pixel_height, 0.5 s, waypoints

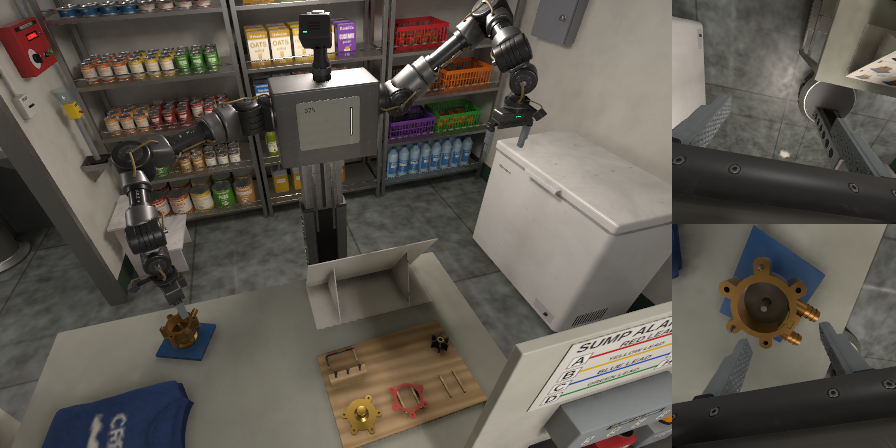R -517 876 697, 0 100 0, -61 0 79, 74. L 519 542 1041, 0 100 0, -97 0 -24, 110. Base. Camera 1023, -2 63 78, 100 4 0

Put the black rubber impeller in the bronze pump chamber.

R179305147500500500500 L503145481 B500500508
